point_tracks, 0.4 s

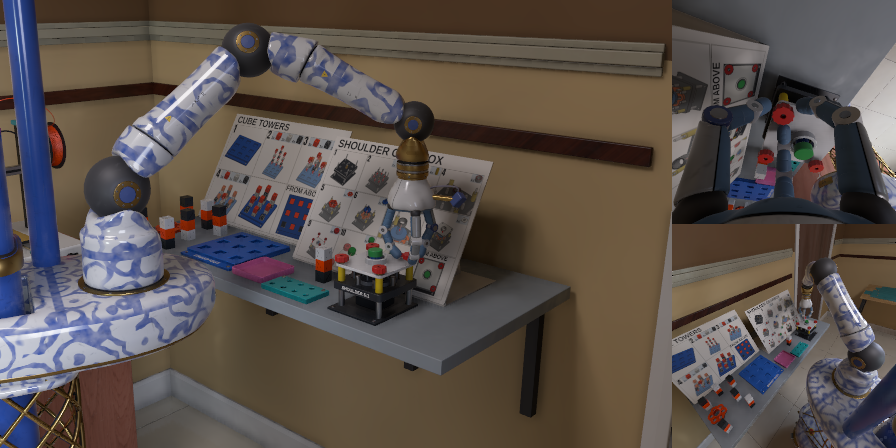R 141 55 1484, 0 96 29, -81 17 -57, 33, tips 0 -25 146, 21 12 146, -21 12 146. Base. Camera 583, 0 -96 -28
0: (410.9, 190.9, 1.449)
1: (419.4, 249.3, 1.499)
2: (398.3, 254.6, 1.469)
3: (0.000, -0.025, 0.146)
4: (0.021, 0.012, 0.146)
5: (-0.021, 0.012, 0.146)
base: (0.000, 0.000, 0.000)

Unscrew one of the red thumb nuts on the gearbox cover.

0: (410.6, 190.9, 1.451)
1: (420.6, 251.7, 1.486)
2: (396.9, 252.0, 1.484)
3: (0.000, -0.019, 0.146)
4: (0.017, 0.010, 0.147)
